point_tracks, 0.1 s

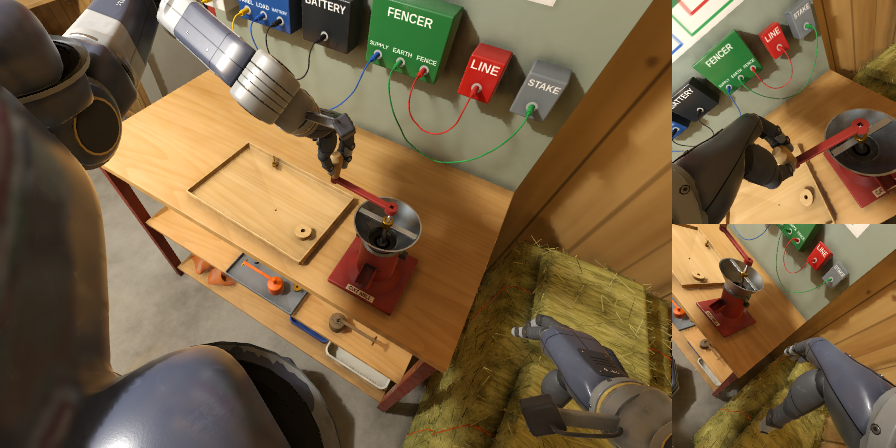R 259 203 447, -5 59 81, 21 -79 58, 96, tips 15 -12 123, 21 106 124, 4 106 125, -13 107 122, -28 104 102. L 1 -113 630, 6 62 79, -58 66 -48, 13, tips 14 -32 124, 24 -58 125, 5 -62 125, -10 -43 56, -22 -42 51. Base. Camera 732, 5 -59 -81
0: (585.7, 348.2, 0.350)
1: (533.0, 422.0, 0.413)
2: (521.7, 331.3, 0.481)
3: (0.015, -0.012, 0.123)
4: (0.021, 0.106, 0.124)
5: (0.004, 0.106, 0.125)
6: (-0.013, 0.107, 0.122)
7: (-0.028, 0.104, 0.102)
10: (331.3, 107.4, 0.536)
11: (330.4, 168.6, 0.622)
12: (340.6, 158.5, 0.638)
13: (0.014, -0.032, 0.124)
14: (0.024, -0.058, 0.125)
15: (0.005, -0.062, 0.125)
16: (-0.010, -0.043, 0.056)
17: (-0.022, -0.042, 0.051)
base: (0.000, 0.000, 0.000)

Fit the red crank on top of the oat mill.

0: (585.9, 348.5, 0.350)
1: (533.2, 422.3, 0.413)
2: (521.9, 331.5, 0.481)
10: (331.0, 108.3, 0.536)
11: (332.3, 167.2, 0.626)
12: (338.4, 161.2, 0.636)
13: (0.016, -0.052, 0.117)
14: (0.021, -0.046, 0.120)
15: (0.005, -0.050, 0.120)
17: (-0.021, -0.041, 0.051)
